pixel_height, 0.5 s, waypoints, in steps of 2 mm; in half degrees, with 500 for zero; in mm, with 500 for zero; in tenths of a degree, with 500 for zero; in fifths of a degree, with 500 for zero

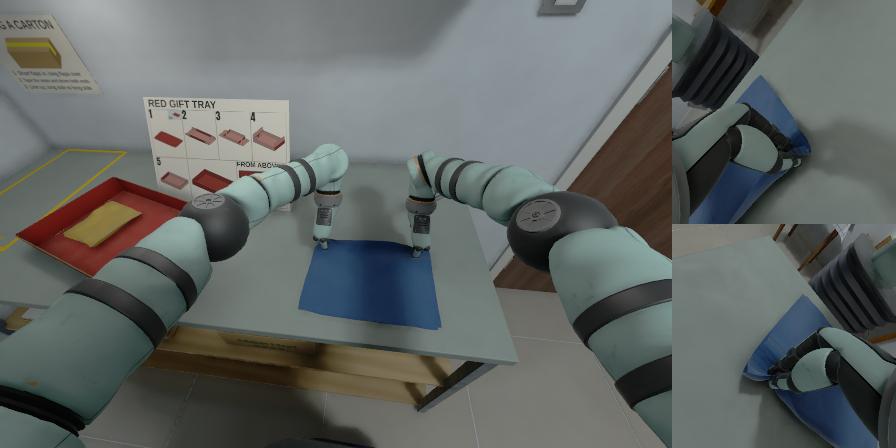R 184 512 384, 2 98 19, -13 19 -97, 0, tips 12 32 106, 20 40 105, 5 41 107. L -44 511 416, 3 98 20, 14 -20 97, 0, tips 13 -29 105, 16 -42 105, 4 -40 105. Base. Head 8 36. Camera 1312, -2 73 68, 100 3 0

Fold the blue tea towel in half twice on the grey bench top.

R414248400501500500500t503525490i496488494m499491495 L323239400501500500500t502477491i500515494m500506497 B500500500
